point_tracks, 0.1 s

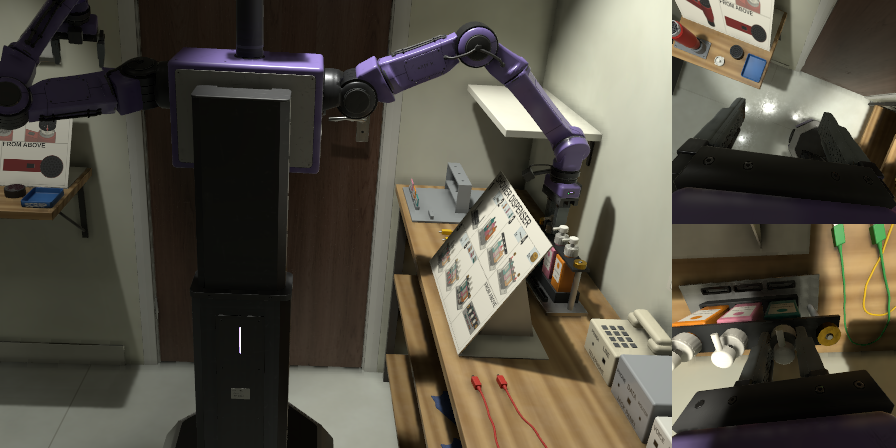R 544 4 1721, -5 91 42, -17 -42 89, 31. L -651 -418 1749, -20 64 74, 97 2 24, 94. Base. Camera 828, 5 -91 -41
0: (561.8, 179.7, 1.671)
1: (557.4, 228.9, 1.698)
2: (548.2, 220.3, 1.744)
10: (74.9, 17.5, 1.660)
11: (102.4, 60.0, 1.763)
12: (54.8, 56.5, 1.735)
base: (0.000, 0.000, 0.000)

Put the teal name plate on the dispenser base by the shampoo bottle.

0: (561.8, 179.7, 1.671)
1: (554.4, 226.3, 1.712)
2: (551.1, 222.8, 1.730)
